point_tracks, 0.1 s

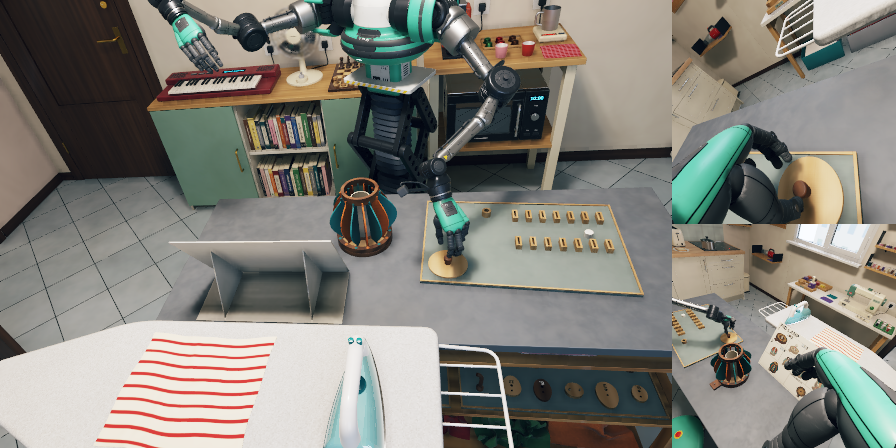R -344 -476 1311, 52 58 63, 28 58 -77, 96, tips 15 -12 123, 21 106 124, 4 106 125, -13 107 122, -28 104 102. L 306 63 1271, 12 77 63, -37 -56 74, 42, tips 15 -19 125, 24 -75 126, 6 -75 126, -10 -40 66, -22 -39 60. Base. Camera 1764, -13 -76 -63
0: (184.4, 21.3, 1.235)
1: (213.5, 51.1, 1.355)
2: (216.7, 63.3, 1.266)
3: (0.015, -0.012, 0.123)
4: (0.021, 0.106, 0.124)
5: (0.004, 0.106, 0.125)
6: (-0.013, 0.107, 0.122)
7: (-0.028, 0.104, 0.102)
10: (446.9, 211.8, 1.196)
11: (439.2, 239.1, 1.294)
12: (451.5, 252.3, 1.248)
13: (0.015, -0.019, 0.125)
14: (0.024, -0.075, 0.126)
15: (0.006, -0.075, 0.126)
16: (-0.010, -0.040, 0.066)
17: (-0.022, -0.039, 0.060)
base: (0.000, 0.000, 0.000)

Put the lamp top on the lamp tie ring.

0: (184.4, 21.4, 1.235)
1: (213.4, 51.2, 1.355)
2: (216.7, 63.3, 1.266)
10: (447.3, 215.1, 1.204)
11: (439.8, 241.7, 1.303)
12: (452.0, 255.0, 1.257)
13: (0.015, -0.018, 0.125)
16: (-0.010, -0.041, 0.066)
17: (-0.021, -0.040, 0.060)
